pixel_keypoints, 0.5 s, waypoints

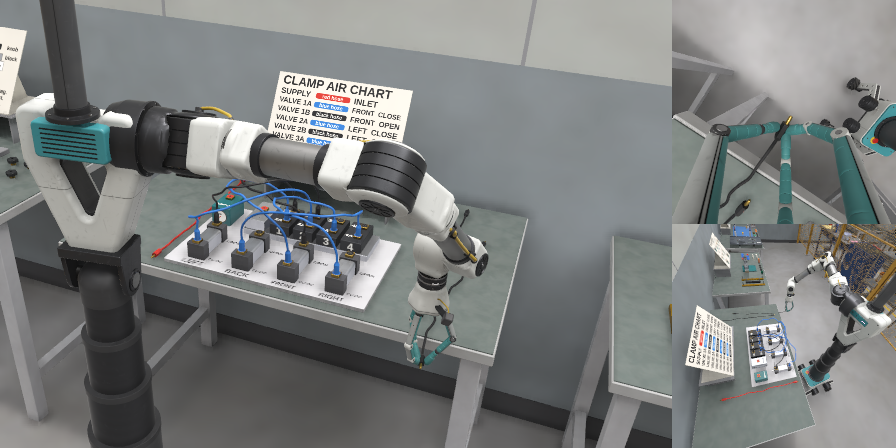R 184 297 1452, -5 87 49, -98 -13 14, 5, tips 0 -13 197, 4 6 195, -4 5 196. Base. Camera 1803, 5 -87 -48

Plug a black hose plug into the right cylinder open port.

R589635500590702500575699500t500496500i504502501m496502501 B500500500
